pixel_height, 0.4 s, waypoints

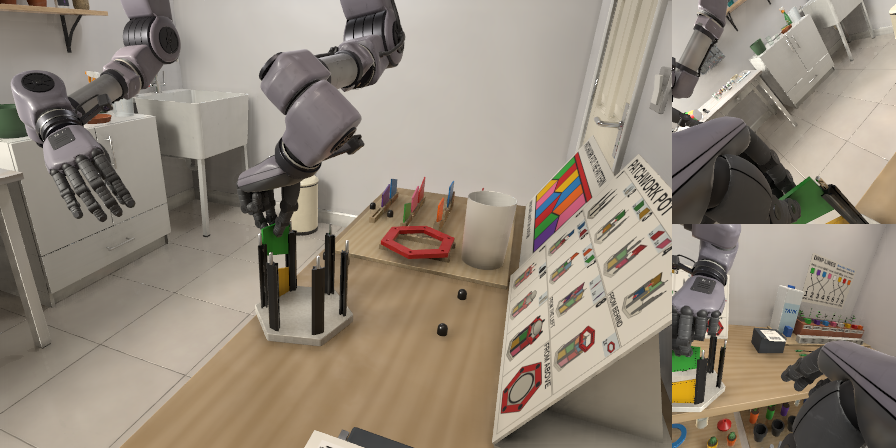R -332 243 649, 46 89 -2, 42 -24 -87, 96, tips 15 -12 123, 26 105 124, 5 106 125, -16 106 122, -40 102 103. L -93 280 644, -6 100 7, 76 9 -64, 0, tips 15 -39 124, 21 -53 125, 5 -52 125, -12 -43 56, -28 -40 51. Base. Camera 426, 1 39 92, 100 -2 0

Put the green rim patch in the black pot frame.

R121200183t500500500i500500500m500500500r500500500 L273231136500500500500t503485494i499511495m500506497r500500500l500500500
